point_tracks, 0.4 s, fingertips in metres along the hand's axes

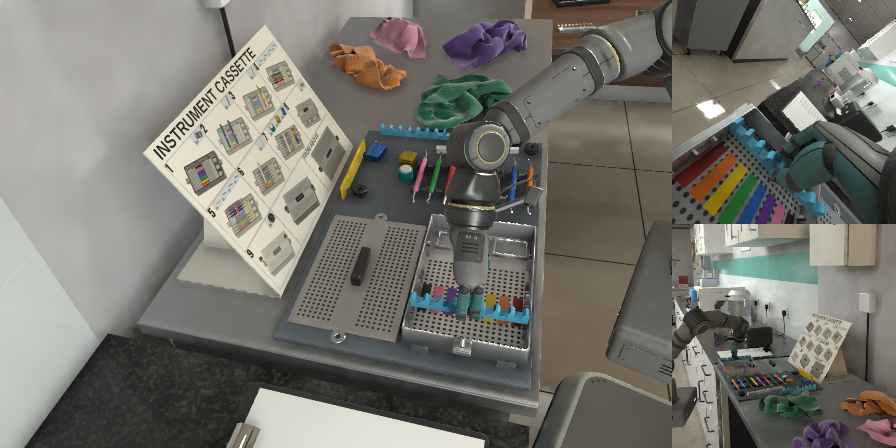R 184 112 730, 11 73 67, -27 67 -69, 7, tips 12 30 104, 17 49 105, 3 50 105. Base. Camera 642, -11 -74 -67
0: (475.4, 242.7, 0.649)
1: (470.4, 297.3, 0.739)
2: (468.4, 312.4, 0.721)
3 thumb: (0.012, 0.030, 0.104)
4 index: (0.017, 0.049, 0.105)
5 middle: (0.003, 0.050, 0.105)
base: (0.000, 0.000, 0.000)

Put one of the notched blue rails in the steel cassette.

0: (475.3, 249.3, 0.657)
1: (470.1, 304.4, 0.745)
2: (468.6, 315.7, 0.731)
3 thumb: (0.013, 0.047, 0.098)
4 index: (0.017, 0.038, 0.100)
5 middle: (0.003, 0.043, 0.102)
